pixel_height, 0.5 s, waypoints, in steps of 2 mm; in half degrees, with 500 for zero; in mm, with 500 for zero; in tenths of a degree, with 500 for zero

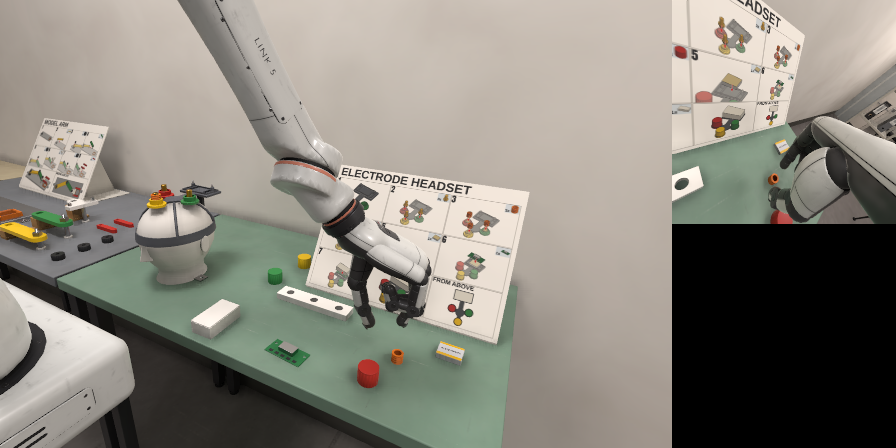R 100 368 531, 2 100 0, 100 -2 9, 19, tips 21 38 177, 21 95 178, 9 61 105, -14 57 94, -30 55 85. Base. Camera 1210, 1 36 93, 100 -4 0

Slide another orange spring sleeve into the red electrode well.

R398337404500504499499t499500500i500499500m500500500r500500500l500500500 B500500500
